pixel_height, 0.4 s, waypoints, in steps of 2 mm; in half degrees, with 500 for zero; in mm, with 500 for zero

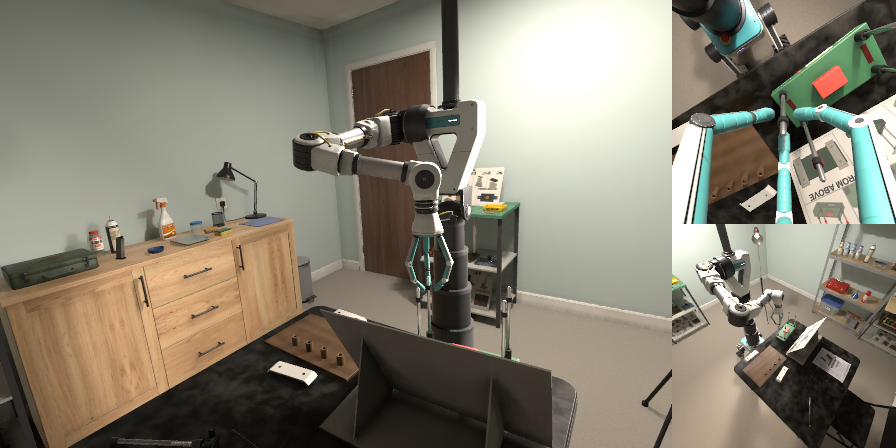R 221 384 877, 0 100 -1, -17 -1 -99, 27, tips 0 -20 200, 17 10 199, -17 10 199. Camera 1307, -2 22 98, 100 8 0

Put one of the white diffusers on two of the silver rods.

R425268485500500500512t500492500i508505501m493504500
